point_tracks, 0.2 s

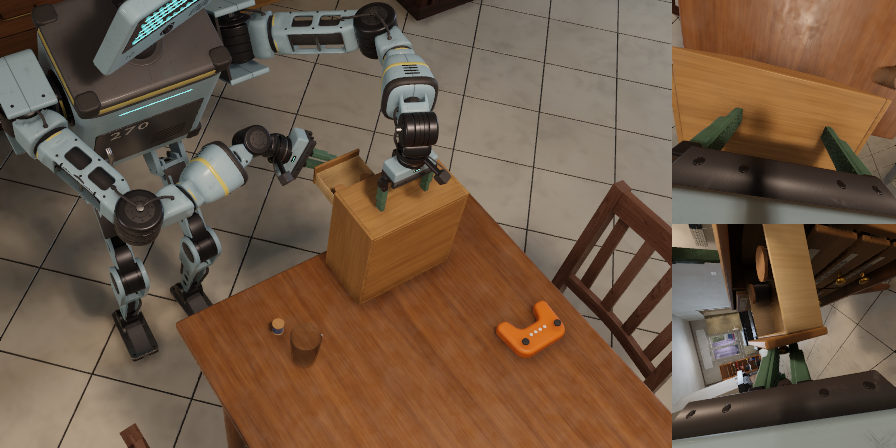R -13 -144 1937, 84 19 50, -46 72 51, 15. L 148 -65 1819, -8 61 79, -84 39 -39, 110. Camera 1665, 8 -61 -79
0: (285.0, 150.3, 1.876)
1: (332.8, 156.3, 1.928)
2: (326.0, 167.5, 1.946)
10: (410.3, 157.4, 1.724)
11: (378.0, 204.9, 1.794)
12: (425.2, 183.1, 1.844)

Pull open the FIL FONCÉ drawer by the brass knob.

0: (284.9, 150.0, 1.878)
1: (331.2, 158.4, 1.934)
2: (327.3, 164.8, 1.944)
10: (409.9, 159.5, 1.729)
11: (377.6, 206.7, 1.798)
12: (424.8, 184.8, 1.849)
